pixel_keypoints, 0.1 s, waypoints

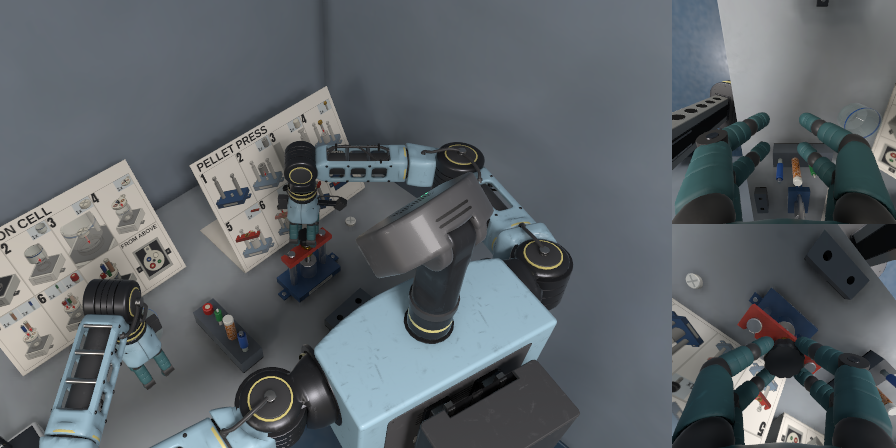R -68 26 1301, 0 65 76, -9 76 -65, 21, tips 20 -18 129, 19 19 130, -19 18 130, -19 -17 130. L -337 259 1045, 0 65 76, -69 -55 47, 30, tips 19 23 131, 19 -23 131, -19 -23 131, -19 23 131. Base. Camera 1165, 0 -65 -76

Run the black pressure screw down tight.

R466461500474513492463518508t499527486i500458472m500459472r500540473 L296664500307701499320725501t500501500i500500500r500500500 B500500500
